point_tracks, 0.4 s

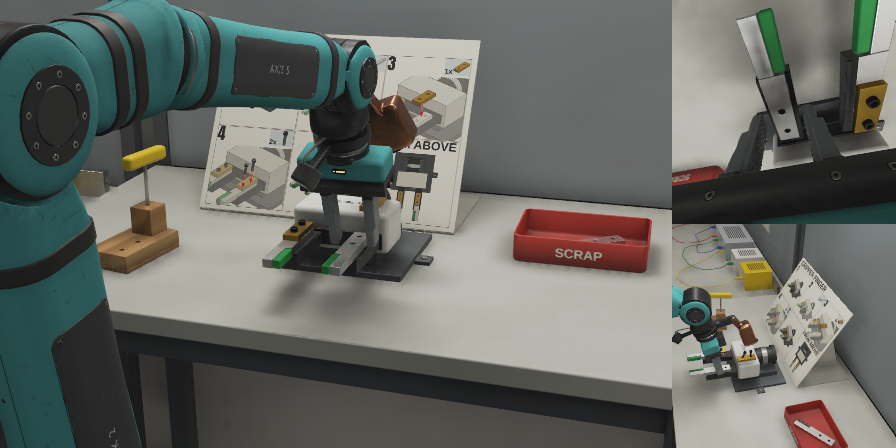R 23 13 1325, 11 84 53, -94 -8 32, 38. Base. Camera 536, -2 -94 -34
0: (343.0, 151.2, 1.261)
1: (374.6, 235.1, 1.316)
2: (331.5, 231.3, 1.334)
base: (0.000, 0.000, 0.000)

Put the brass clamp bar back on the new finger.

0: (334.9, 154.6, 1.233)
1: (375.8, 218.4, 1.315)
2: (332.7, 214.5, 1.334)
